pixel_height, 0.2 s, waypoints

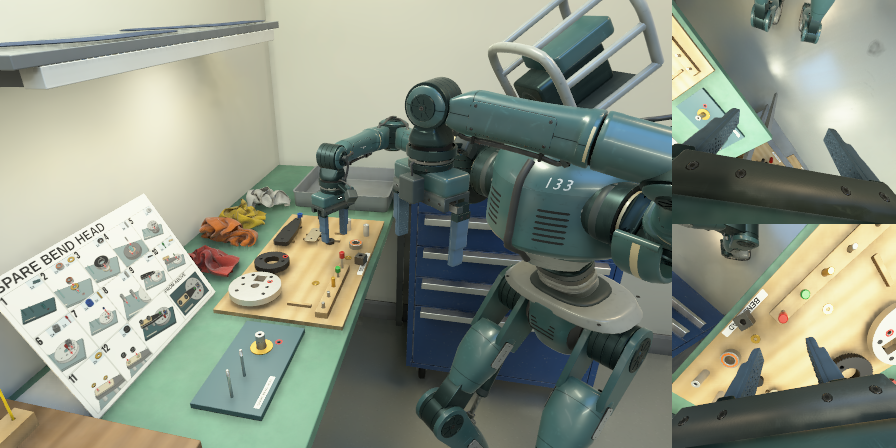R -25 546 1090, -1 100 -1, -71 -1 -71, 56. L 126 335 632, 0 100 0, 53 0 -85, 110. Base. Camera 662, -2 43 90, 100 4 0

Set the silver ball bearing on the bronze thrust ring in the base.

R342224116500500499500 L426240328500500500500
